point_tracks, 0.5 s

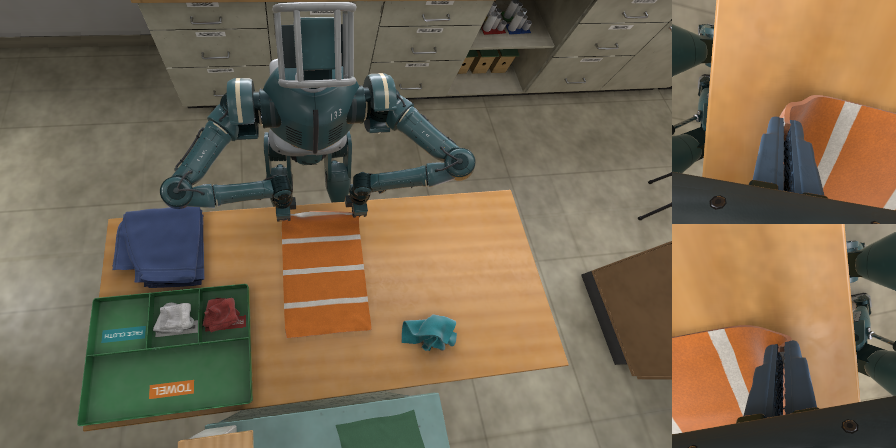R -190 -30 1354, -8 41 91, -12 -91 39, 4. L 71 -44 1384, -7 40 91, 12 91 -39, 3. Base. Camera 1323, 8 -38 -92
0: (281.3, 199.7, 1.245)
1: (283.1, 217.9, 1.349)
2: (282.7, 211.9, 1.359)
10: (358.1, 196.2, 1.275)
11: (354.5, 214.0, 1.380)
12: (353.6, 208.4, 1.389)
base: (0.000, 0.000, 0.000)

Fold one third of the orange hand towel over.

0: (281.6, 210.4, 1.187)
1: (283.2, 225.0, 1.297)
2: (282.8, 219.6, 1.303)
10: (361.1, 206.2, 1.218)
11: (356.6, 221.4, 1.328)
12: (355.6, 214.7, 1.335)
